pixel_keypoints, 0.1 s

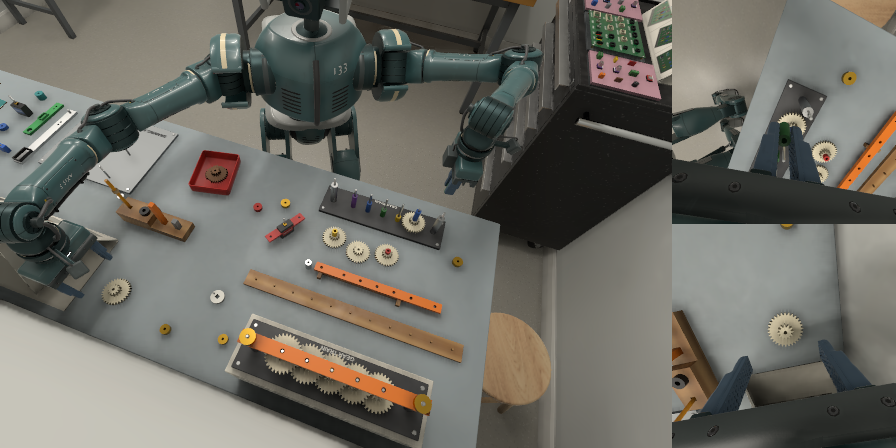R -503 102 687, -5 50 87, -32 81 -49, 77. L 269 -89 789, -6 50 86, -16 85 -50, 13. Base. Camera 785, 5 -50 -86

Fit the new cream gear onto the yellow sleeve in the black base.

R230547553280553544250613547 L633390500613447504612437496 B500500500
